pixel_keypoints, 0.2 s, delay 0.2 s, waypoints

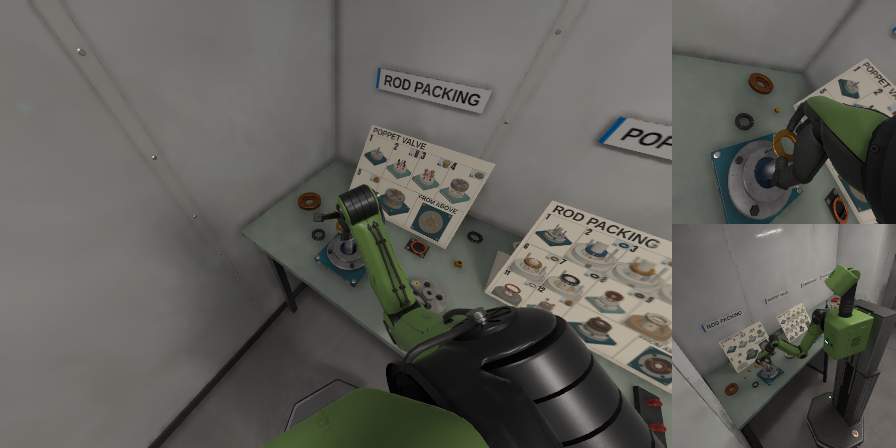R 21 13 666, -1 66 75, -6 -75 66, 27, tips 15 19 107, 17 77 108, 6 45 62, -10 43 56. Base. Head -26 49. Camera 641, 0 -66 -75

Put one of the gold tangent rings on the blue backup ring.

R513472496512521505511509490t501519493i502480492m500500500r500499501 B500500500
